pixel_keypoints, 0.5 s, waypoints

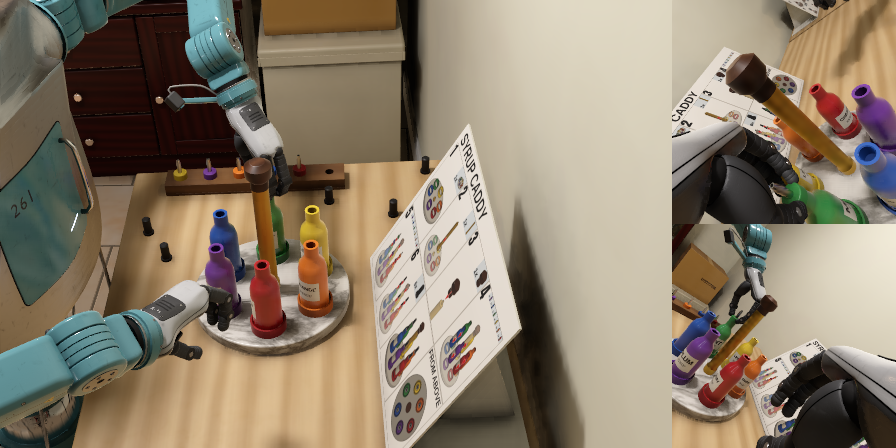R -164 140 1145, 27 48 83, 54 -79 29, 30, tips 15 24 124, 24 69 125, 6 69 125. L -112 -59 1431, 7 76 65, -66 -45 60, 16, tips 17 -34 123, 24 -65 125, 6 -64 124. Base. Camera 1026, -4 -77 -64

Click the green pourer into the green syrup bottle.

R329605500t500500500i500499500m500499500 L419346500425437497433445503t500486495i498507498m500507497 B500500500
